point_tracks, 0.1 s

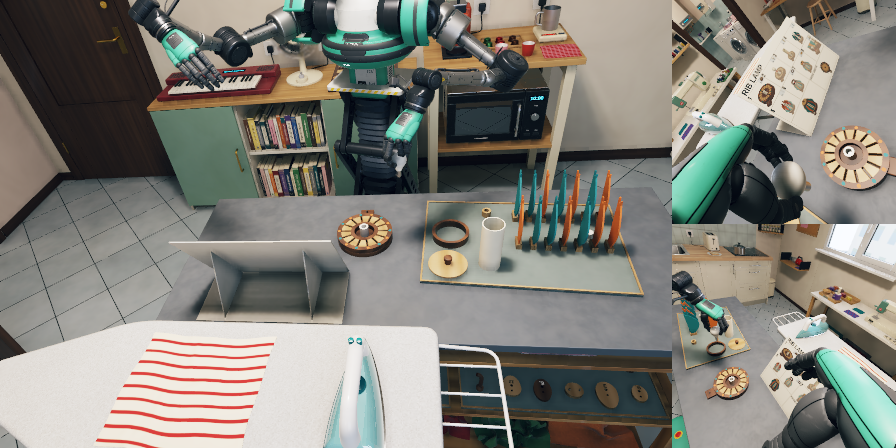R -330 -400 1219, 50 52 69, 47 51 -72, 96, tips 15 -12 123, 21 106 124, 4 106 125, -13 107 122, -28 104 102. L 174 -183 1276, 13 76 64, 74 -50 44, 38, tips 15 -19 124, 24 -72 125, 6 -72 125, -10 -43 56, -22 -42 51. Base. Camera 1764, -13 -76 -63
0: (178.3, 36.6, 1.136)
1: (205.5, 67.2, 1.261)
2: (217.6, 79.0, 1.177)
3: (0.015, -0.012, 0.123)
4: (0.021, 0.106, 0.124)
5: (0.004, 0.106, 0.125)
6: (-0.013, 0.107, 0.122)
7: (-0.028, 0.104, 0.102)
10: (395.4, 118.4, 1.199)
11: (404.4, 152.7, 1.288)
12: (390.3, 161.8, 1.263)
13: (0.015, -0.019, 0.124)
14: (0.024, -0.072, 0.125)
15: (0.006, -0.072, 0.125)
16: (-0.010, -0.043, 0.056)
17: (-0.022, -0.042, 0.051)
base: (0.000, 0.000, 0.000)

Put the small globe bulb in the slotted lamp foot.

0: (179.9, 35.5, 1.135)
1: (206.8, 66.4, 1.260)
2: (219.0, 78.2, 1.176)
10: (396.8, 118.0, 1.199)
11: (403.8, 153.6, 1.285)
12: (393.2, 160.3, 1.266)
13: (0.016, -0.033, 0.121)
14: (0.023, -0.065, 0.124)
15: (0.006, -0.066, 0.124)
16: (-0.010, -0.044, 0.055)
base: (0.012, -0.022, -0.027)
